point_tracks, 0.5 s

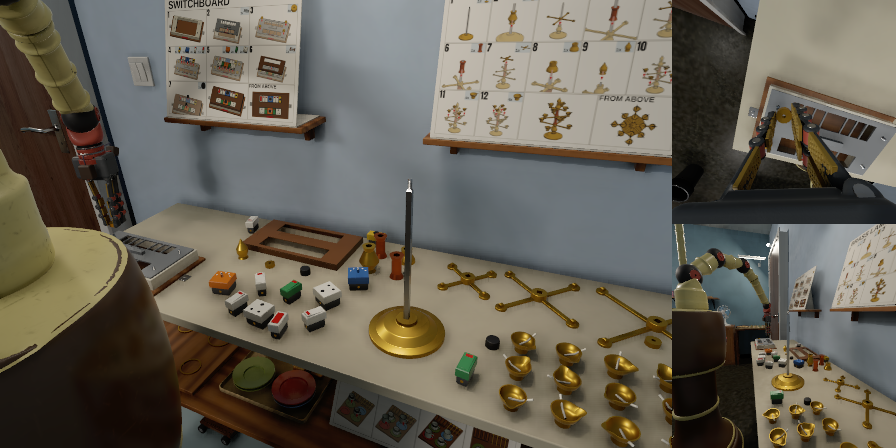R -611 -17 1211, 6 90 44, 99 0 -13, 24. Base. Camera 593, -5 -89 -45
0: (98.2, 175.3, 1.158)
1: (103.6, 216.9, 1.214)
2: (118.6, 216.8, 1.208)
base: (0.000, 0.000, 0.000)

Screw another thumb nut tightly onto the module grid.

0: (97.0, 181.9, 1.170)
1: (103.3, 222.9, 1.224)
2: (115.9, 222.4, 1.223)
